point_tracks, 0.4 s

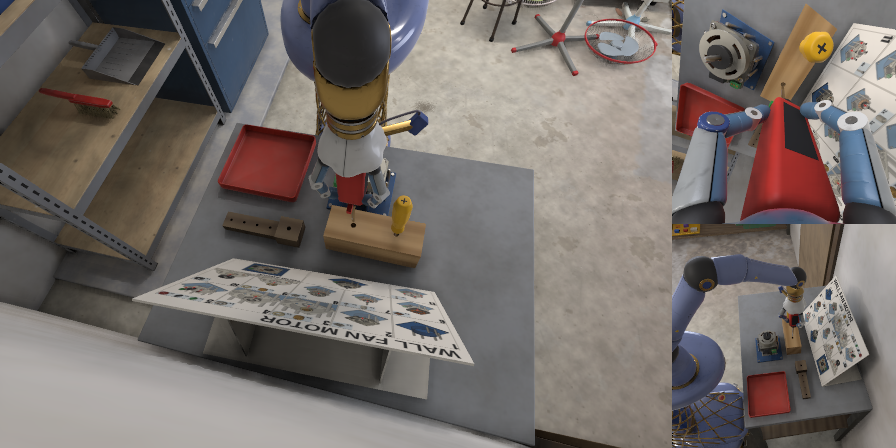R 26 -59 547, 5 43 90, -25 88 -40, 40, tips 0 -26 145, 26 15 146, -25 15 146. Base. Camera 688, -5 -43 -90
0: (351.1, 136.2, 0.439)
1: (356.0, 170.1, 0.559)
2: (347.2, 202.1, 0.535)
3: (0.000, -0.026, 0.145)
4: (0.026, 0.015, 0.146)
5: (-0.025, 0.015, 0.146)
base: (0.000, 0.000, 0.000)

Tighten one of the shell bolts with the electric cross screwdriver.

0: (345.8, 105.7, 0.450)
1: (350.2, 149.7, 0.567)
2: (345.4, 172.7, 0.548)
3: (0.000, 0.002, 0.130)
4: (-0.012, -0.005, 0.120)
5: (0.012, -0.004, 0.120)
